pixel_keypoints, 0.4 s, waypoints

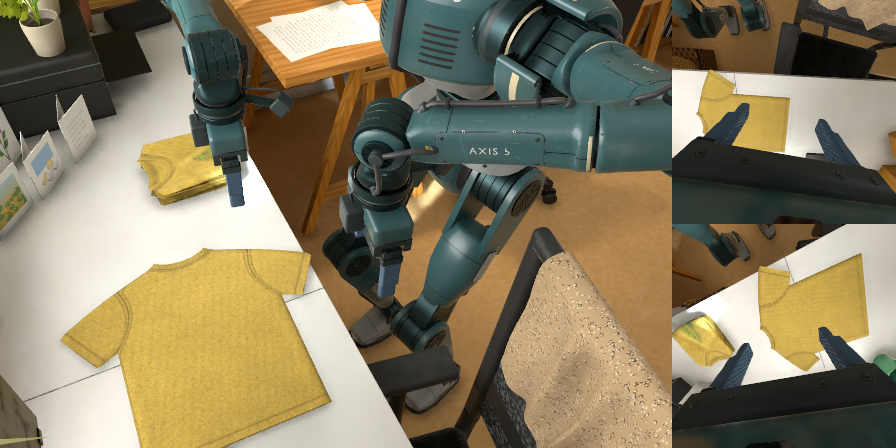R -158 -74 912, -1 66 75, 25 73 -64, 93. L 50 43 787, -1 66 75, 26 73 -64, 93. Base. Camera 931, 1 -66 -75

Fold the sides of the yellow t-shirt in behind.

R399350526410405522404478525 L531486521529626520525529517 B500500500
